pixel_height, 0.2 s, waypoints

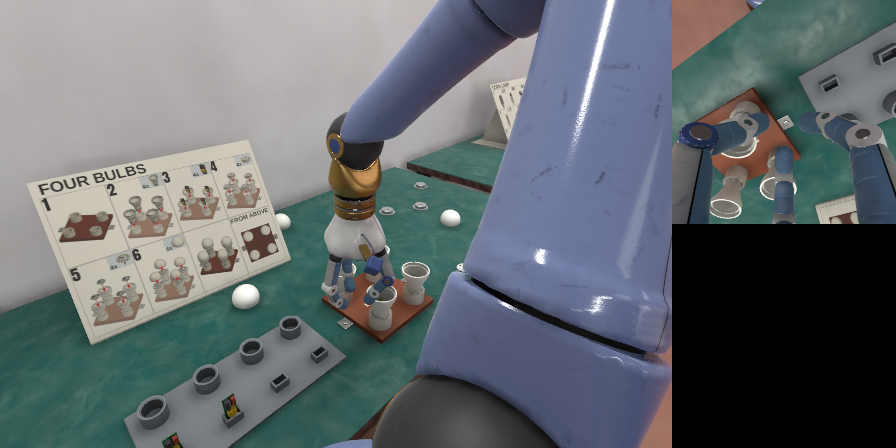R 23 379 469, 0 100 0, -96 0 30, 31, tips 0 -24 146, 21 12 146, -20 12 146. Base. Camera 491, -1 47 88, 100 2 0

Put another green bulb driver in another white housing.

R328310106500500500499t500500500i499499500m500500500 B500500500
